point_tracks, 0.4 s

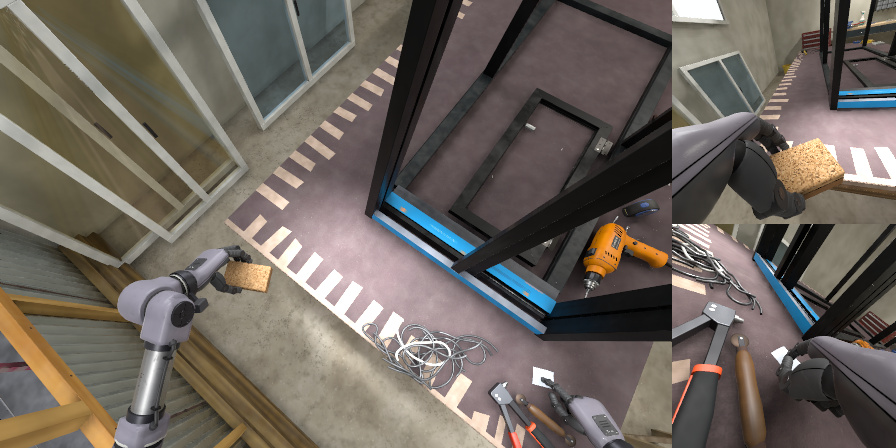R 578 477 784, -4 29 96, -13 -95 29, 0, tips 33 78 95, 26 109 121, 5 40 64, -11 38 58, -27 36 54. L -233 124 738, 42 39 82, -16 92 -36, 57, tips 15 -10 124, 24 -82 125, 5 -82 125, -14 -83 121, -34 -76 110. Base. Camera 908, 0 -36 -93
0: (594.9, 420.2, 0.670)
1: (556.5, 409.1, 0.782)
2: (553.9, 400.5, 0.787)
3: (0.033, 0.078, 0.095)
4: (0.026, 0.109, 0.121)
5: (0.005, 0.040, 0.064)
6: (-0.011, 0.038, 0.058)
7: (-0.027, 0.036, 0.054)
10: (202.5, 259.0, 0.639)
11: (236.0, 288.8, 0.724)
12: (244.6, 258.2, 0.752)
13: (0.015, -0.010, 0.124)
14: (0.024, -0.082, 0.125)
15: (0.005, -0.082, 0.125)
16: (-0.014, -0.083, 0.121)
17: (-0.034, -0.076, 0.110)
base: (0.000, 0.000, 0.000)

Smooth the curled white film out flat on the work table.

0: (589.5, 410.5, 0.677)
1: (552.7, 401.4, 0.788)
2: (550.1, 392.9, 0.794)
3: (0.034, 0.079, 0.095)
4: (0.027, 0.109, 0.121)
5: (0.005, 0.040, 0.063)
10: (202.4, 259.0, 0.639)
11: (236.8, 285.7, 0.727)
12: (243.7, 261.1, 0.749)
13: (0.016, -0.028, 0.122)
14: (0.024, -0.071, 0.124)
15: (0.005, -0.077, 0.124)
16: (-0.015, -0.080, 0.121)
17: (-0.035, -0.076, 0.110)
